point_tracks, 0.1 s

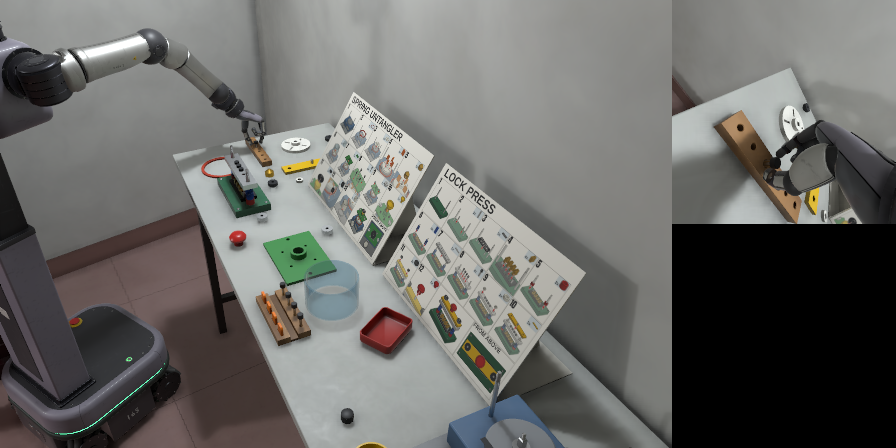R -259 -268 1897, 10 91 40, 91 -24 32, 10, tips 13 22 104, 13 55 106, 5 36 62, -8 34 55. Base. Camera 887, -2 -82 -57
0: (249.0, 103.1, 1.849)
1: (250.5, 140.9, 1.892)
2: (259.5, 139.0, 1.902)
3: (0.013, 0.022, 0.104)
4: (0.013, 0.055, 0.106)
5: (0.005, 0.036, 0.062)
6: (-0.008, 0.034, 0.055)
base: (0.000, 0.000, 0.000)

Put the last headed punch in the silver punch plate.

0: (249.1, 103.1, 1.849)
1: (251.4, 140.7, 1.893)
2: (258.6, 139.2, 1.901)
3: (0.013, 0.026, 0.104)
4: (0.014, 0.048, 0.105)
5: (0.005, 0.036, 0.061)
